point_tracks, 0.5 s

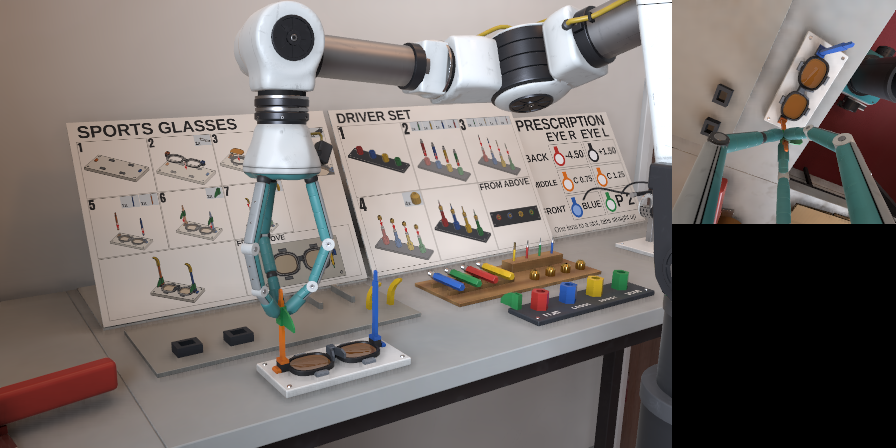R -61 91 790, -1 99 12, 47 11 -87, 5, tips 0 -8 199, 7 3 199, -11 5 199. Camera 369, 0 -97 -24
0: (280.9, 198.1, 0.775)
1: (276.4, 301.6, 0.801)
2: (285.5, 306.4, 0.779)
3: (0.000, -0.008, 0.199)
4: (0.007, 0.003, 0.199)
5: (-0.011, 0.005, 0.199)

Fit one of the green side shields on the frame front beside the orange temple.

0: (282.1, 235.8, 0.786)
1: (278.4, 337.3, 0.810)
2: (285.5, 341.8, 0.792)
3: (0.000, -0.005, 0.198)
4: (0.000, 0.000, 0.197)
5: (-0.006, 0.003, 0.198)
